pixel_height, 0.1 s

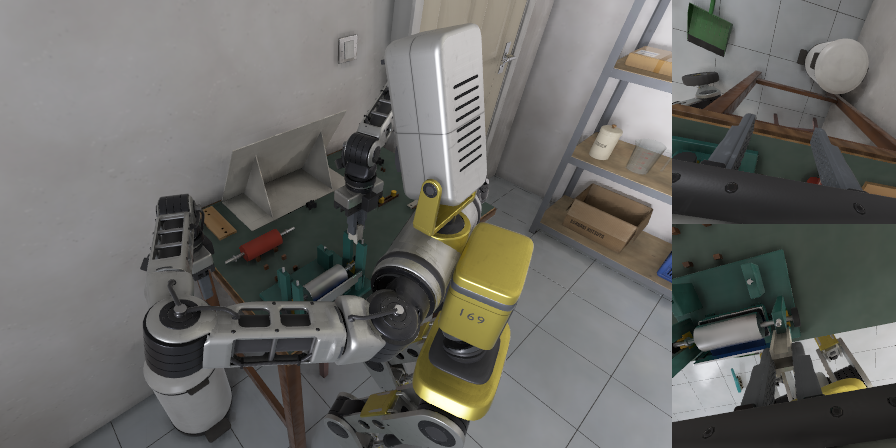R 62 605 700, 0 100 0, 74 0 67, 18. L -291 665 567, -1 100 1, -68 -1 74, 60. Base. Camera 805, 1 65 76, 100 -2 0

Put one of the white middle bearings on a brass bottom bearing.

R355229191500500500482 L199283140
